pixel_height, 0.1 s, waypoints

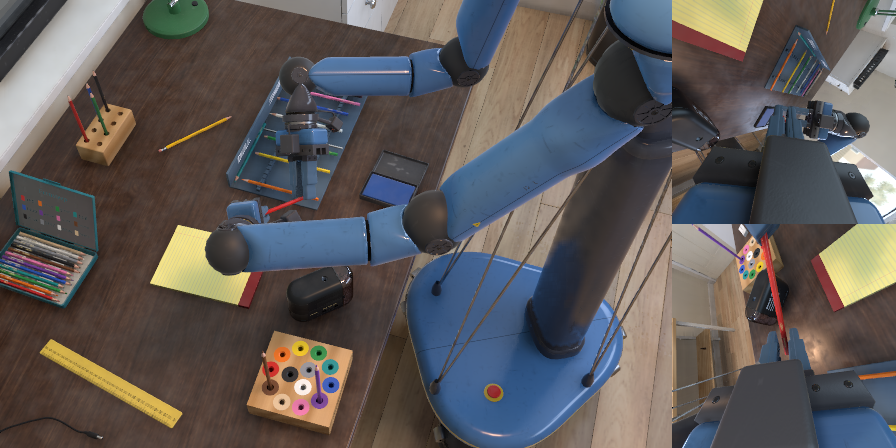R -90 1214 931, 3 66 -75, -80 46 38, 17. L -165 1160 840, 11 64 76, -13 -75 65, 6. Base. Camera 1357, -2 82 58, 100 2 0

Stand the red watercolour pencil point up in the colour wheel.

R303187148499501499500 L257216199500500500494 B501500501
